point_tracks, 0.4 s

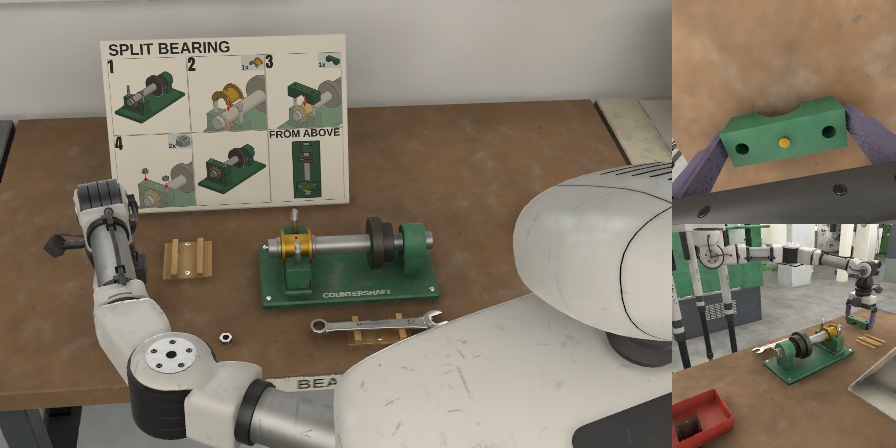R -330 138 1314, -3 73 68, -10 -68 73, 110. Camera 1908, 3 -73 -68
0: (111.8, 257.1, 1.233)
1: (119.8, 344.2, 1.267)
2: (126.5, 281.1, 1.361)

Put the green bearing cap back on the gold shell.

0: (111.7, 258.9, 1.235)
1: (121.1, 335.4, 1.284)
2: (125.2, 291.8, 1.349)
